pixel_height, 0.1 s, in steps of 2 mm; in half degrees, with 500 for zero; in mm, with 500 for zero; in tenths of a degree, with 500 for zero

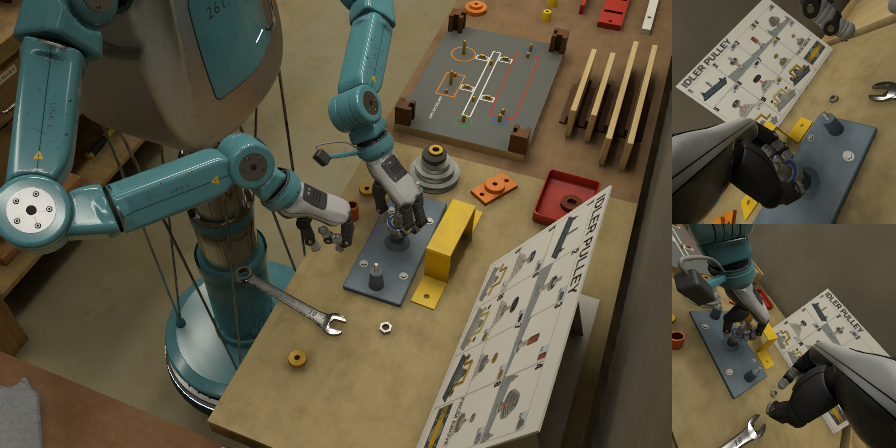R -50 883 748, 0 100 0, 100 0 -6, 11, tips 15 28 124, 15 65 125, 6 43 74. L 67 969 867, 1 100 0, -72 1 69, 31, tips 15 -23 124, 23 -67 125, 6 -70 125. Base. Camera 1899, -3 74 67, 100 4 0

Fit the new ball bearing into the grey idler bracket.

R327244508500500500501t500500500i500500500m500500500 L394229455500500500485t502481495i499509497m500510497 B500500500
